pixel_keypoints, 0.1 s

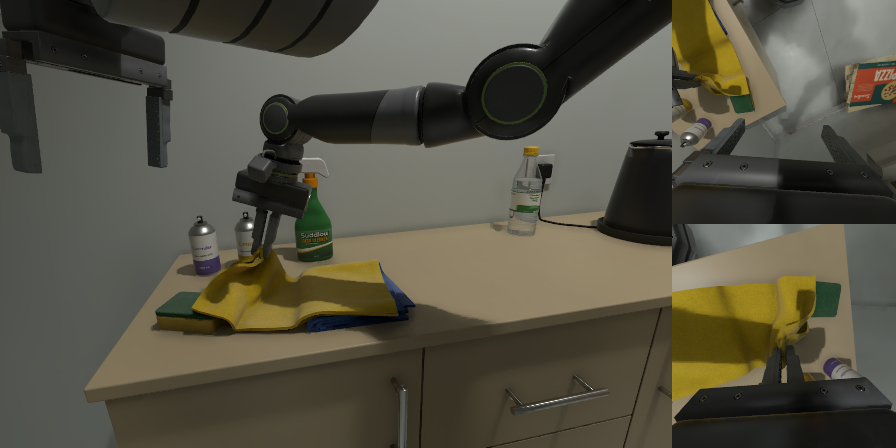R -124 40 547, -26 92 28, -96 -26 -3, 6. L -225 -65 319, -11 96 25, -38 19 -91, 110. Camera 286, -4 -96 -29

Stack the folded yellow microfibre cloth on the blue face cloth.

R445427503441534500427532496 L259191500
